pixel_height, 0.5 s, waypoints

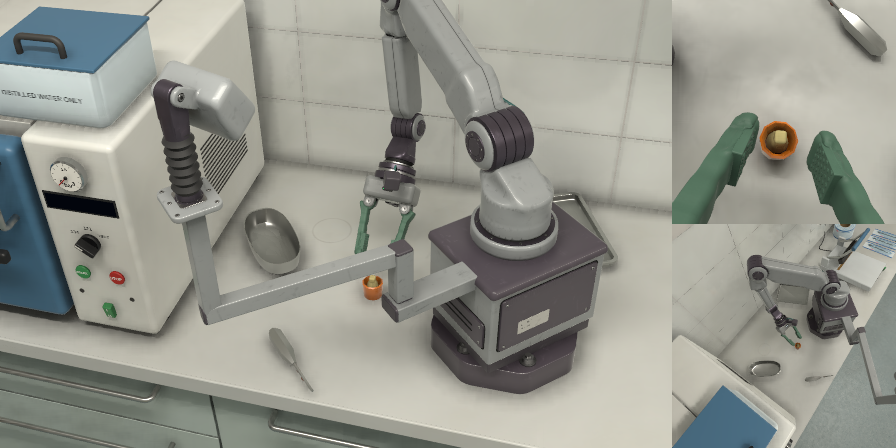R 18 957 1132, -28 72 -64, -91 1 41, 37. Camera 1038, -3 62 78, 100 5 0

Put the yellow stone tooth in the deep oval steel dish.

R371272048500500500500
